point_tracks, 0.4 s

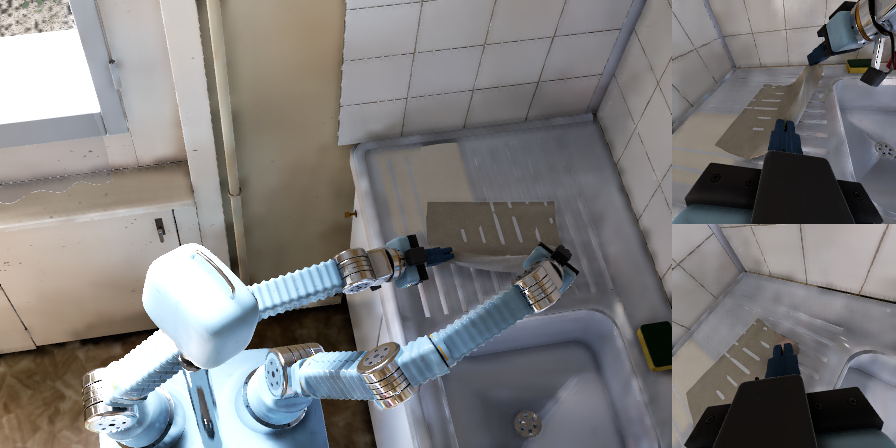R 463 63 1975, 41 -27 87, 77 62 -17, 2. L 224 64 1968, 85 -12 51, 26 94 -21, 2. Camera 2672, 3 -51 -86
0: (547.0, 271.5, 1.870)
1: (555.4, 250.1, 1.977)
2: (564.1, 256.8, 1.973)
10: (396.2, 262.2, 1.907)
11: (445.7, 259.0, 1.966)
12: (442.6, 248.9, 1.971)

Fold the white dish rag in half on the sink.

0: (549.3, 274.2, 1.797)
1: (561.1, 243.0, 1.893)
2: (570.8, 251.7, 1.891)
10: (391.9, 261.4, 1.846)
11: (445.9, 248.8, 1.892)
12: (442.8, 239.1, 1.892)
